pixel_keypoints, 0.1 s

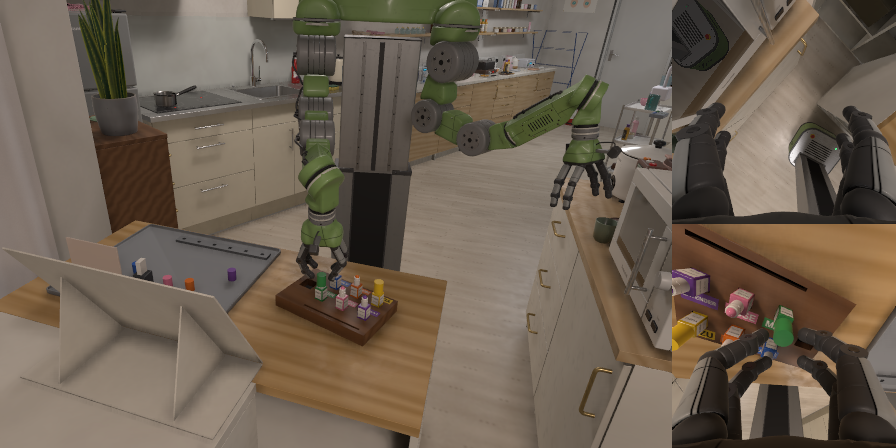R -31 109 1087, 0 81 59, -99 -10 14, 31, tips 18 -24 147, 18 24 147, -18 23 146, -18 -23 146. L 621 -66 1157, 10 95 29, -91 21 -36, 126, tips 18 74 147, 18 -74 147, -18 -74 147, -18 74 147. Base. Camera 672, 4 -90 -43

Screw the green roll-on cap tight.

R485507500496569500476565499t500504500i500497500m500498500r500502500 L745389500722468500763452500 B500500500
